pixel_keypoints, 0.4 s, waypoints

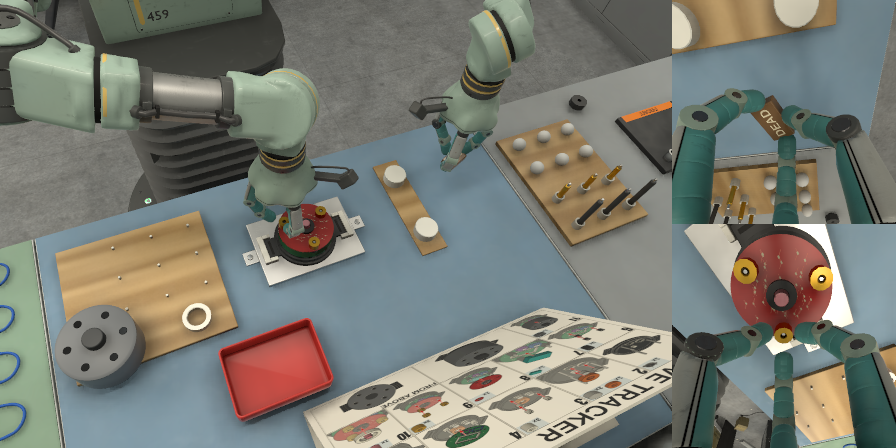R -82 -12 753, -8 51 86, -56 69 -46, 23, tips 0 -20 147, 17 10 147, -17 10 146. L 201 -128 841, -8 51 86, -69 -64 32, 26, tips 0 7 146, 27 -12 148, -26 -11 148. Base. Camera 721, 8 -51 -86

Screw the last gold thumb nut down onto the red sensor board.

R447426516447474516448513511t500501500i500500500m500500500 L635315500606382497620398503t501498499i479505492m521505492 B500500500
